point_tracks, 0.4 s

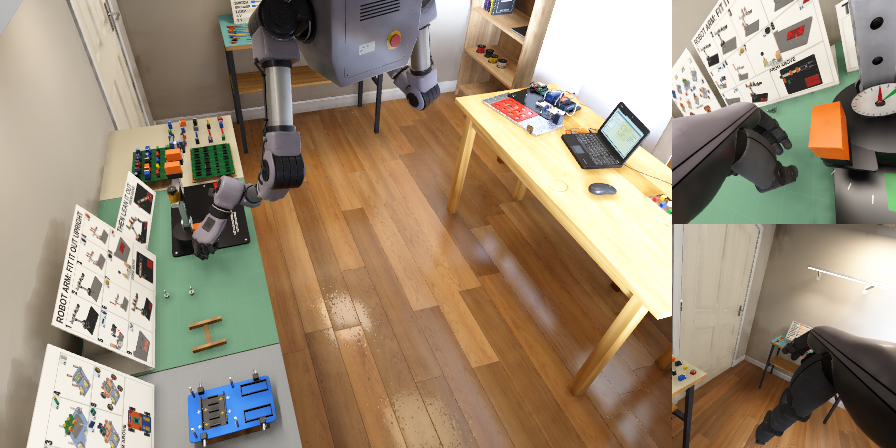R 2 -709 1766, -47 49 73, -35 -87 36, 96, tips 15 -12 123, 26 105 124, 5 106 125, -16 106 122, -40 102 103. L -404 85 1469, -1 73 68, 66 -51 55, 24, tips 15 -28 124, 22 -66 126, 5 -66 125, -11 -40 66, -27 -38 59. Base. Camera 1947, 0 -73 -69
0: (351.0, 11.8, 1.678)
1: (340.8, 48.8, 1.745)
2: (330.3, 26.9, 1.787)
3: (0.015, -0.012, 0.123)
4: (0.026, 0.105, 0.124)
5: (0.005, 0.106, 0.125)
6: (-0.016, 0.106, 0.122)
7: (-0.040, 0.102, 0.103)
10: (201.0, 222.3, 1.387)
11: (213.5, 246.1, 1.481)
12: (202.4, 253.5, 1.457)
13: (0.015, -0.028, 0.124)
14: (0.022, -0.066, 0.126)
15: (0.005, -0.066, 0.125)
16: (-0.011, -0.040, 0.066)
17: (-0.027, -0.038, 0.059)
base: (0.000, 0.000, 0.000)

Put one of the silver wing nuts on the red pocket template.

0: (351.1, 11.8, 1.679)
1: (340.8, 48.9, 1.746)
2: (330.3, 27.0, 1.787)
10: (193.0, 225.9, 1.376)
11: (206.1, 249.7, 1.470)
12: (194.8, 257.2, 1.446)
17: (-0.027, -0.037, 0.059)
